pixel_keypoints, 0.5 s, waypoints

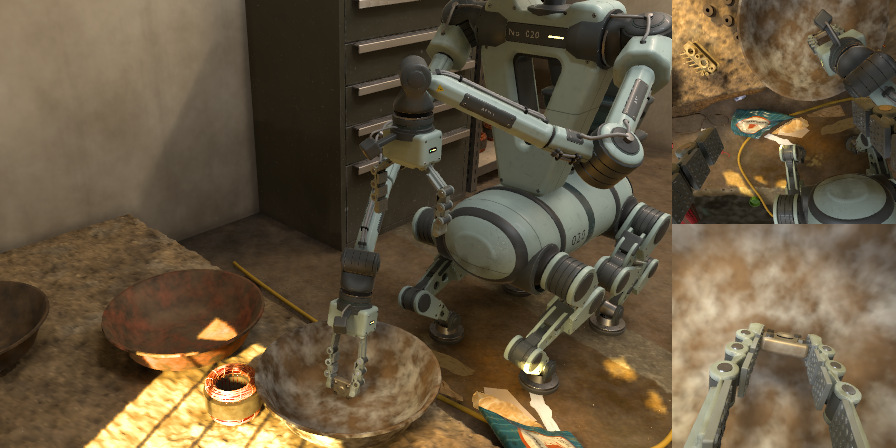R 15 309 1292, -13 97 21, -85 -21 48, 41. L 121 -2 1091, 1 91 42, -68 -30 67, 116. Camera 1025, -1 -91 -42

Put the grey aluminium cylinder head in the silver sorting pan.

R515647500525743496489722504 L574394500
